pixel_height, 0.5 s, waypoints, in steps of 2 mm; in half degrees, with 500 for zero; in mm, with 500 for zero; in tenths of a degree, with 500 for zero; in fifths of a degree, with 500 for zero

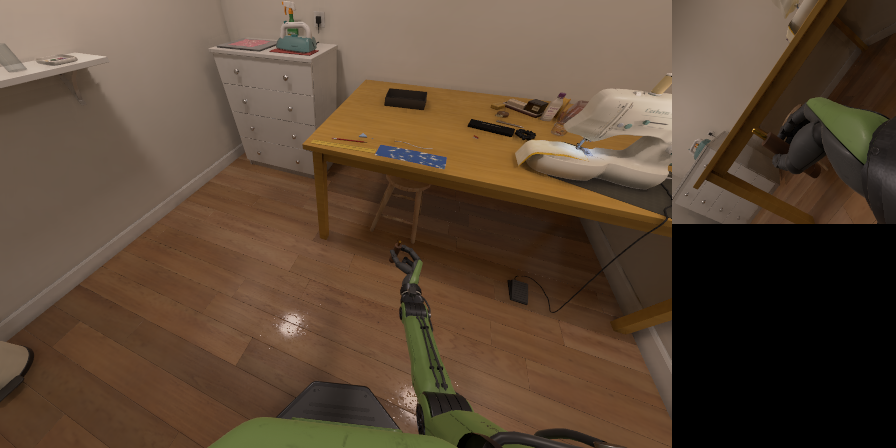R 220 664 469, -52 0 85, 85 0 52, 19, tips 16 30 124, 23 63 125, 6 63 125, -10 43 57. Base. Head 5 48. Camera 1291, 0 74 67, 100 0 0

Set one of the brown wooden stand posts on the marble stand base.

R399241340500500500485t500506499i500496499m500497499r500499500 B500500500 E500501
